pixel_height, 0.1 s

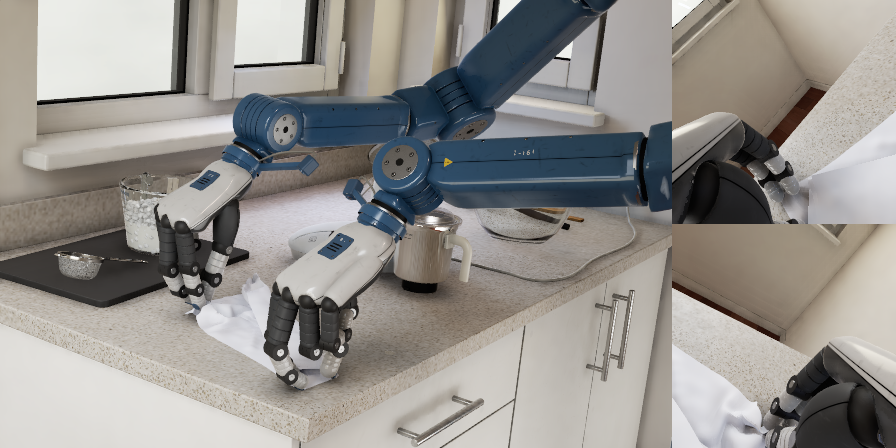R -165 498 1506, 0 100 0, -77 0 -64, 0, tips 22 57 178, 34 73 179, 10 72 179, -15 61 80, -31 60 72. L 10 511 1277, 3 100 2, 81 -3 58, 28, tips 21 -41 176, 34 -88 177, 9 -92 177, -14 -57 92, -30 -56 83. Camera 532, 2 24 97, 100 -8 0

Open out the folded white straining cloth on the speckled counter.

R200293033500500500500t500512496i499495498m499493496r500500500l501499500 L306371018500501500509t500502500i499487500m500496500r500500502l500500502
